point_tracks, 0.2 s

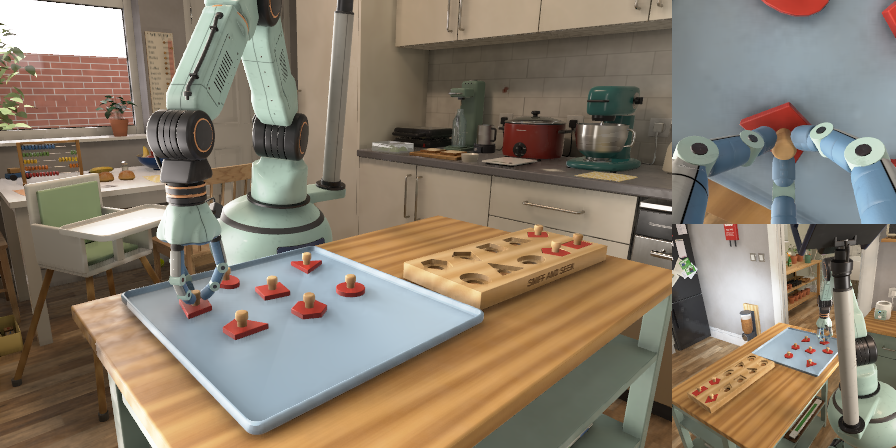R -229 110 770, 0 97 26, 73 18 -65, 13, tips 0 -15 146, 13 7 146, -12 7 146. Base. Camera 1224, 0 -97 -26
0: (187.8, 219.4, 0.739)
1: (188.2, 288.4, 0.781)
2: (199.3, 293.9, 0.760)
3: (0.000, -0.015, 0.146)
4: (0.013, 0.007, 0.146)
5: (-0.012, 0.007, 0.146)
base: (0.000, 0.000, 0.000)

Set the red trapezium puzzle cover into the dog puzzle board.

0: (187.8, 219.3, 0.739)
1: (190.3, 289.4, 0.777)
2: (197.1, 292.8, 0.764)
3: (0.000, -0.006, 0.141)
4: (0.000, 0.000, 0.139)
5: (0.001, -0.001, 0.138)
